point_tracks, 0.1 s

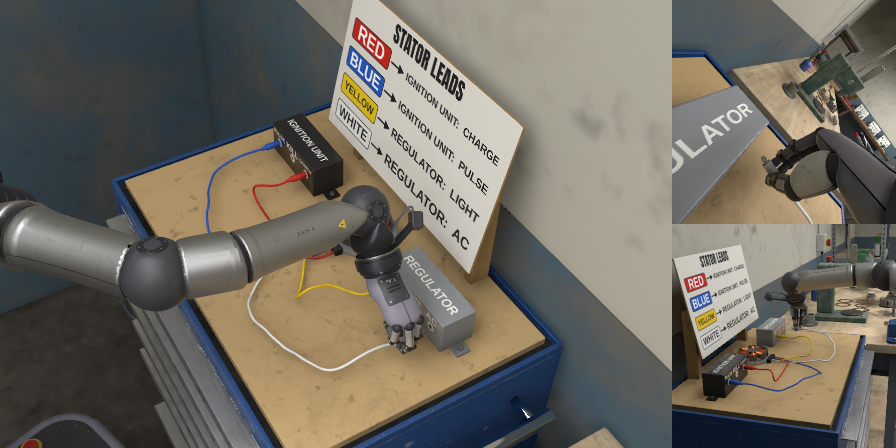R 95 163 1282, 1 70 71, 45 63 -63, 6, tips 13 29 104, 19 48 106, 5 46 105, -9 36 47. Base. Camera 1067, 0 -70 -71
0: (405.7, 282.1, 1.197)
1: (397.2, 331.0, 1.290)
2: (406.2, 343.8, 1.274)
3: (0.013, 0.029, 0.104)
4: (0.019, 0.048, 0.106)
5: (0.005, 0.046, 0.105)
6: (-0.009, 0.036, 0.047)
base: (0.000, 0.000, 0.000)

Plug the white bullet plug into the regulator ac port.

0: (411.7, 280.1, 1.200)
1: (404.0, 330.0, 1.292)
2: (411.5, 339.8, 1.279)
3: (0.015, 0.051, 0.095)
4: (0.017, 0.035, 0.101)
5: (0.004, 0.037, 0.101)
